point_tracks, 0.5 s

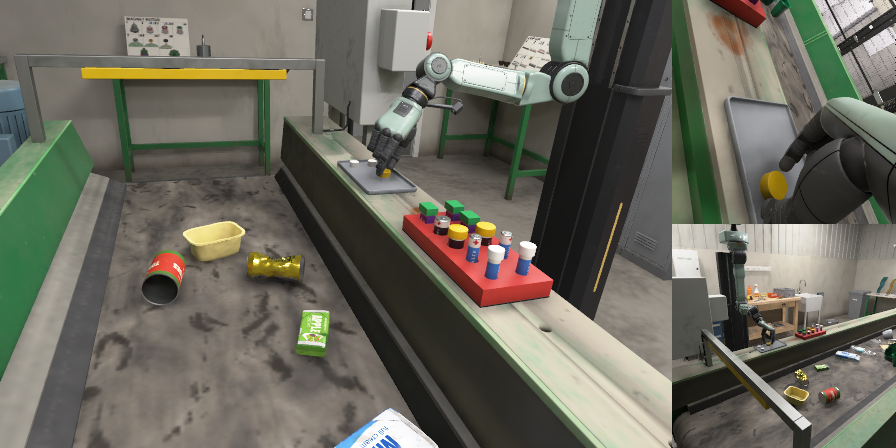R 123 -142 1203, -28 82 50, -53 30 -79, 21, tips 20 28 149, 20 85 150, 8 52 90, -14 48 80. Base. Camera 590, 5 -91 -41
0: (402.2, 120.3, 1.143)
1: (388.7, 163.7, 1.219)
2: (381.3, 167.1, 1.186)
3: (0.020, 0.028, 0.149)
4: (0.020, 0.085, 0.150)
5: (0.008, 0.052, 0.090)
6: (-0.014, 0.048, 0.080)
base: (0.000, 0.000, 0.000)

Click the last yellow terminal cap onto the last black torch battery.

0: (402.0, 121.6, 1.144)
1: (388.4, 165.0, 1.220)
2: (381.2, 168.3, 1.188)
3: (0.020, 0.029, 0.149)
4: (0.020, 0.083, 0.150)
5: (0.007, 0.053, 0.089)
6: (-0.014, 0.048, 0.079)
